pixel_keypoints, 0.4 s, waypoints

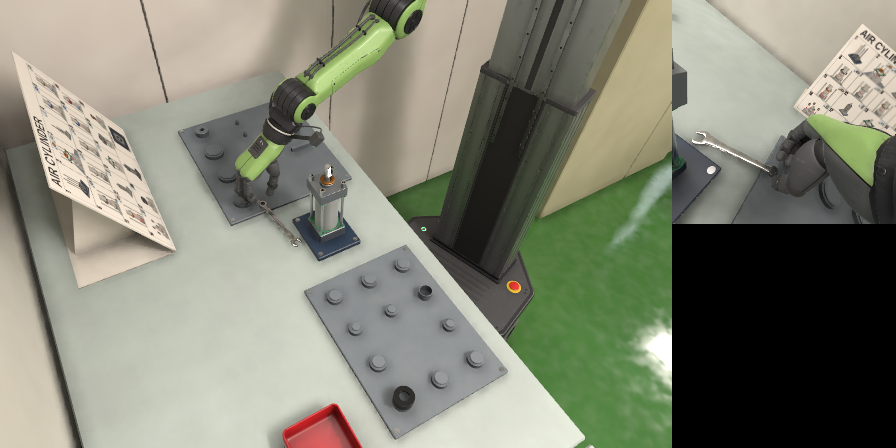R -158 -64 1147, 0 61 79, -83 44 -34, 21, tips 15 29 125, 23 65 125, 6 65 125, -10 40 66. Base. Camera 881, 3 -64 -77

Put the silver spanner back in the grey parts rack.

R421396506435452504416464501t500500500i500499500m500501500r500500500
